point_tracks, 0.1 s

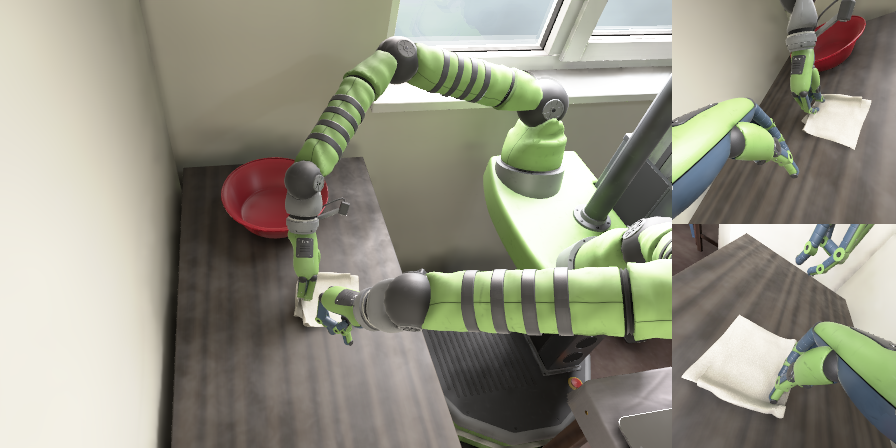R -64 138 1059, -8 62 78, 1 79 -62, 7, tips 16 24 147, 15 59 144, 7 33 81. L 10 200 869, -7 68 73, 82 46 -35, 5, tips 17 -27 146, 15 -59 144, 6 -33 82. Camera 1703, 7 -68 -73
0: (307.9, 254.9, 0.965)
1: (306.3, 280.4, 1.067)
2: (306.0, 290.9, 1.050)
3: (0.016, 0.024, 0.147)
4: (0.015, 0.059, 0.144)
5: (0.007, 0.033, 0.081)
10: (346.0, 296.1, 0.781)
11: (345.9, 337.3, 0.865)
12: (334.7, 329.9, 0.873)
13: (0.017, -0.027, 0.146)
14: (0.015, -0.059, 0.144)
15: (0.006, -0.033, 0.082)

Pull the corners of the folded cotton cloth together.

0: (307.8, 255.1, 0.965)
1: (306.2, 280.1, 1.068)
2: (305.8, 291.4, 1.050)
3: (0.015, 0.023, 0.146)
5: (0.007, 0.034, 0.081)
10: (345.9, 296.1, 0.781)
11: (345.8, 337.3, 0.865)
12: (334.7, 329.9, 0.873)
13: (0.016, -0.022, 0.145)
15: (0.006, -0.034, 0.083)
